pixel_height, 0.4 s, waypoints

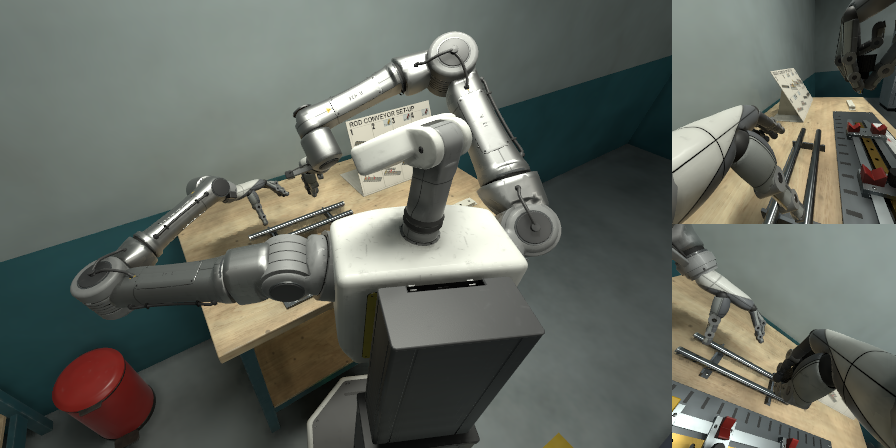R -70 571 789, 9 99 10, -36 -6 93, 0, tips 17 43 133, 25 57 135, 6 55 134, -11 47 61. L -202 671 839, 58 82 -1, -39 27 -88, 104, tips 9 10 133, 25 -112 135, 6 -113 135, -11 -113 131. Base. Camera 815, 0 66 75, 100 1 0

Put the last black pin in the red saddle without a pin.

R321195226498529491500t498507498i499495498m500498499r500500500 L274206144t500500500 B500500500
